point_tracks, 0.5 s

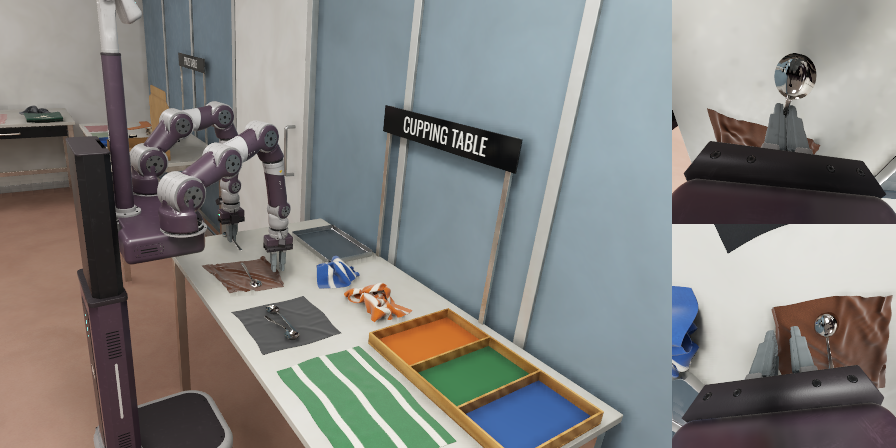R -210 155 1835, -6 93 36, -91 10 -41, 21. L -419 57 2048, -6 93 36, 85 -14 51, 5. Base. Camera 885, 6 -93 -36
0: (277.3, 235.3, 1.791)
1: (282.1, 265.3, 1.843)
2: (271.3, 266.8, 1.826)
10: (230.2, 209.0, 2.006)
11: (233.6, 236.7, 2.055)
12: (227.6, 237.7, 2.042)
base: (0.000, 0.000, 0.000)

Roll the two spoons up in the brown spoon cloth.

0: (281.9, 236.7, 1.783)
1: (287.0, 266.8, 1.835)
2: (275.1, 268.4, 1.817)
10: (230.9, 209.4, 2.002)
11: (233.8, 237.3, 2.049)
12: (229.0, 238.0, 2.039)
